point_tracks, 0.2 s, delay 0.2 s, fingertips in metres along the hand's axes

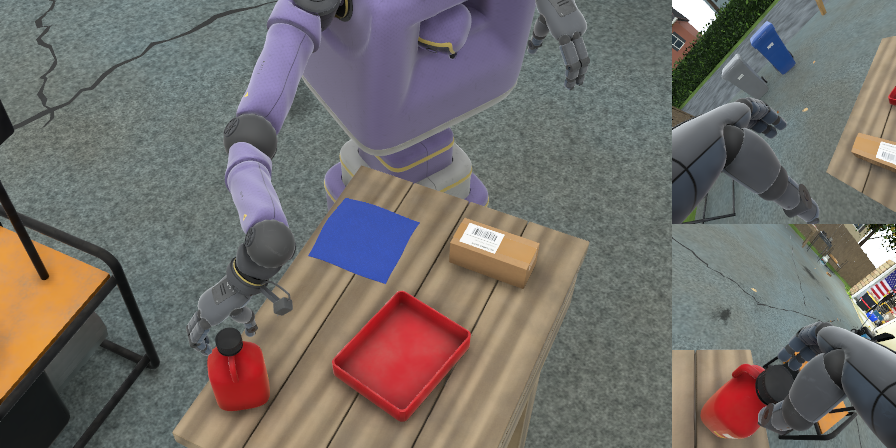R -172 180 1372, 7 64 76, -95 26 -14, 57, tips 15 4 105, 26 76 106, 7 76 106. L 357 -265 1421, 6 65 75, -53 -62 58, 83, tips 17 11 104, 26 -92 107, 7 -92 107. Camera 2112, -6 -65 -75
0: (213.2, 292.3, 1.280)
1: (249.8, 329.5, 1.377)
2: (202.6, 343.1, 1.366)
3 thumb: (0.015, 0.004, 0.105)
4 index: (0.026, 0.076, 0.106)
5 middle: (0.007, 0.076, 0.106)
10: (562.0, 0.1, 1.331)
11: (531.7, 46.3, 1.451)
12: (573.7, 78.3, 1.391)
13 thumb: (0.017, 0.011, 0.104)
14 index: (0.026, -0.092, 0.107)
15 middle: (0.007, -0.092, 0.107)

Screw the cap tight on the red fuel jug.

0: (214.1, 291.4, 1.280)
1: (241.0, 318.4, 1.391)
2: (211.9, 353.1, 1.352)
3 thumb: (0.016, 0.004, 0.105)
4 index: (0.026, 0.075, 0.106)
10: (561.8, 0.1, 1.331)
11: (531.5, 46.4, 1.452)
12: (573.5, 78.3, 1.392)
